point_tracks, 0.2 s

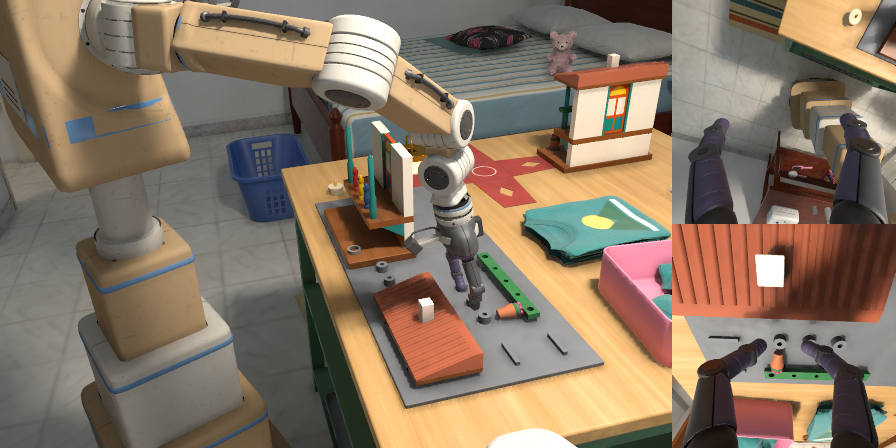R 218 113 1042, 24 84 49, -21 -45 87, 40, tips 0 -28 146, 0 28 147. L -295 -390 1506, 7 88 47, 56 36 -75, 126, tips 0 75 146, 0 -74 147. Base. Camera 1457, -7 -88 -47
0: (456.1, 230.8, 0.984)
1: (473.5, 300.9, 1.017)
2: (459.3, 281.4, 1.068)
3: (0.000, -0.028, 0.146)
4: (0.000, 0.028, 0.147)
10: (203.7, 8.7, 1.449)
11: (225.2, 65.9, 1.451)
12: (199.8, 56.0, 1.560)
13: (0.000, 0.075, 0.146)
14: (0.000, -0.074, 0.147)
base: (0.000, 0.000, 0.000)

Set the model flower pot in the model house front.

3: (0.000, -0.029, 0.146)
10: (203.6, 8.7, 1.449)
11: (225.1, 65.9, 1.451)
12: (199.8, 56.0, 1.560)
